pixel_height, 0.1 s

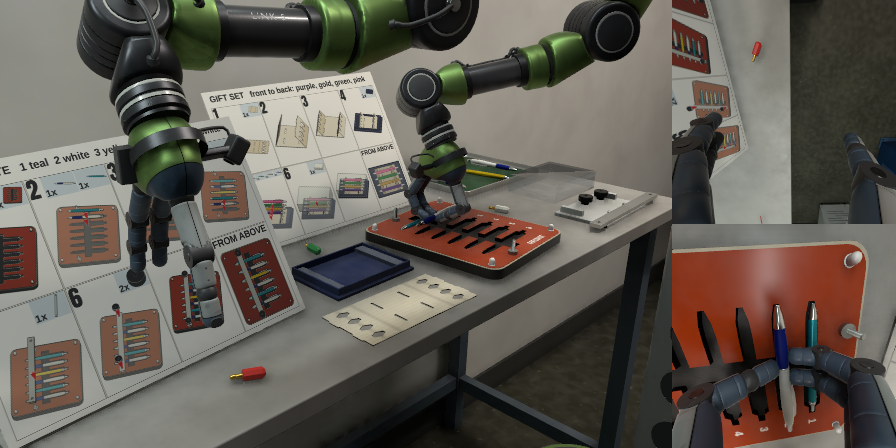R 178 417 1149, -8 99 7, -74 -11 66, 7, tips 0 -13 129, 12 12 131, -12 11 131. L -151 261 563, 0 100 0, 58 0 -82, 126, tips 0 75 145, 12 -74 147, -12 -74 147. Base. Camera 449, 0 34 94, 100 1 0

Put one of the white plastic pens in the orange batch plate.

R433220032500500500493t500503498i500498499m500497499 L176279187 B500500500
